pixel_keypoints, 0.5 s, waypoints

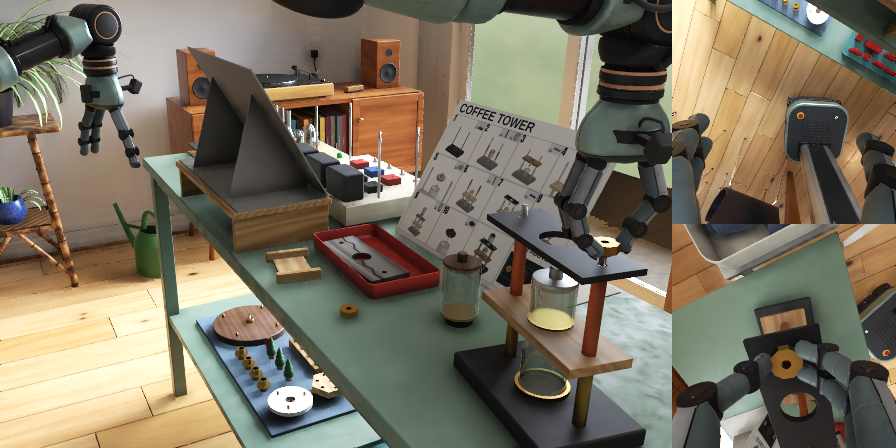R 283 16 713, 0 93 36, -99 4 -11, 19, tips 0 -18 145, 12 18 146, -12 18 146. L -425 -133 1289, 0 93 36, 77 23 -60, 126, tips 0 75 145, 12 -74 147, -12 -74 147. Base. Camera 525, 0 -93 -36

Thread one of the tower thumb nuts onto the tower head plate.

R785358501780525500758527502t500520491i500485494m500483493 L268298500298403500254384500 B500500500
